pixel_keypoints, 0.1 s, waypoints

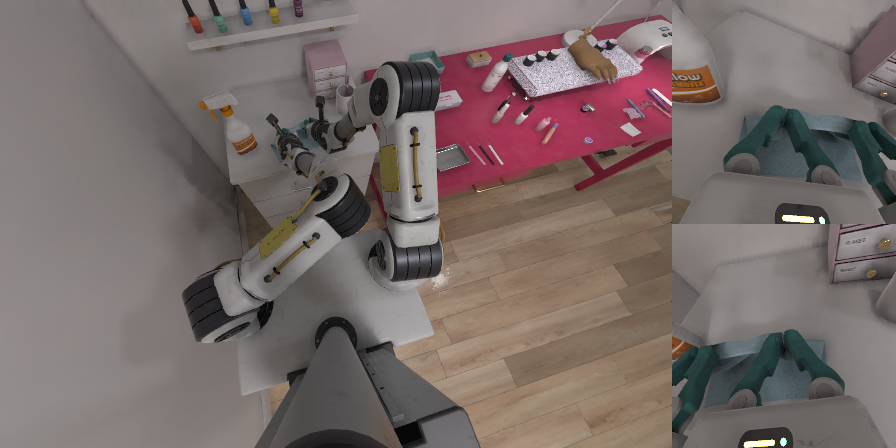R -92 -352 780, -46 -57 68, 86 -47 18, 2. L -182 -309 763, -36 -62 69, 92 -37 14, 2. Camera 675, 0 -36 -93

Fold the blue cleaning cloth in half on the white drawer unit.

R487362498471349501475347498 L454384499448363498444364500
